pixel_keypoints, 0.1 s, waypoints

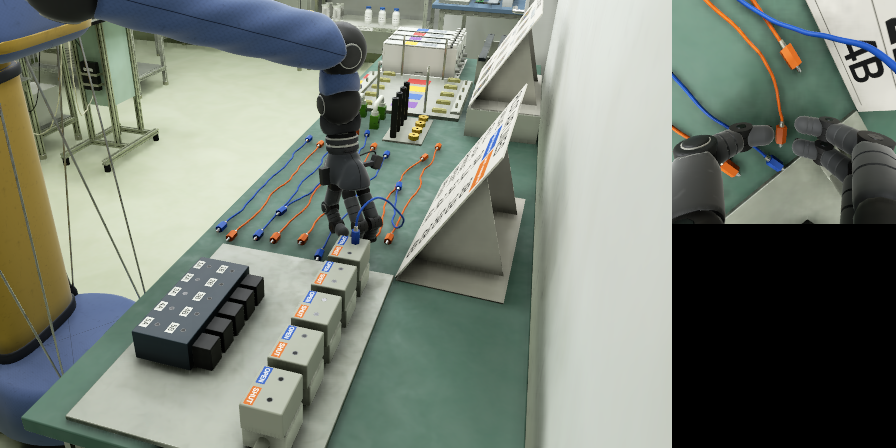R 26 32 1159, 8 94 34, 49 26 -83, 22, tips 0 -23 158, 15 21 160, -15 21 160. Camera 622, 2 -87 -49

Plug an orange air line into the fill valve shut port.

R507446508506529509518539504t500501500i500500500m500499500
